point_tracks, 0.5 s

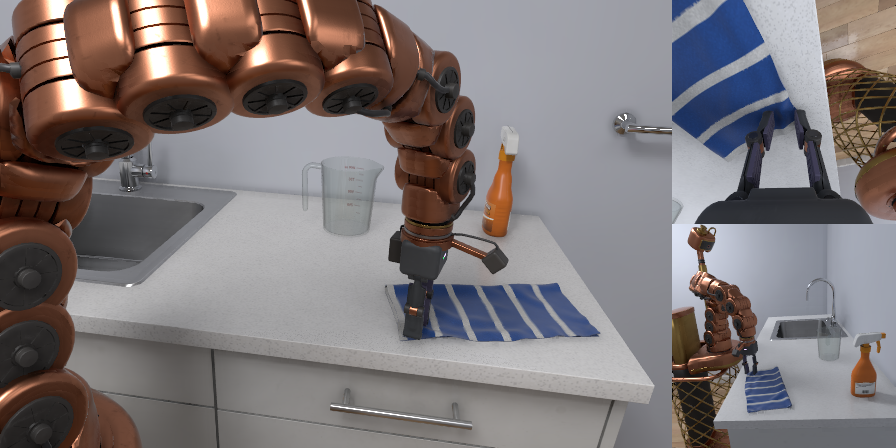R 116 139 703, -4 93 37, -40 32 -86, 28. Camera 1313, 4 -93 -37
0: (425.0, 243.7, 0.659)
1: (420.1, 311.9, 0.724)
2: (411.5, 328.3, 0.683)

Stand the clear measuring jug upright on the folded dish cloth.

0: (427.0, 224.7, 0.652)
1: (422.0, 294.8, 0.718)
2: (412.8, 311.4, 0.675)
